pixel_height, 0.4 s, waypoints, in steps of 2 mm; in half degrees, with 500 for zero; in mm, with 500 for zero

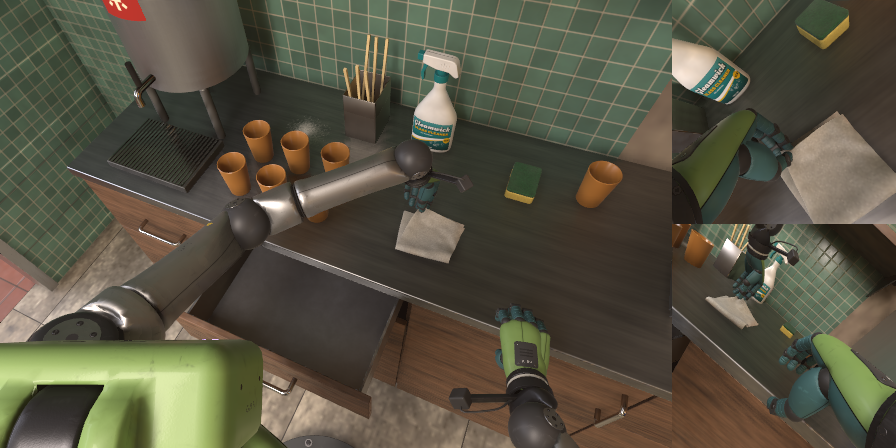R 251 801 287, 9 89 44, 17 -45 88, 49, tips 15 15 125, 22 79 125, 4 79 126, -13 79 122, -28 82 109. L 144 830 603, -10 98 -19, -48 -22 -85, 0, tips 16 -46 122, 21 -57 125, 4 -54 125, -13 -50 122, -28 -52 109. Camera 1771, -5 82 56, 100 7 0

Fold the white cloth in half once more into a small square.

R501335485500500500499t500500500i500500500m500500500r500500500l500499500 L412204473500485500500t502487494i500511496m501505498r500500500l500500500
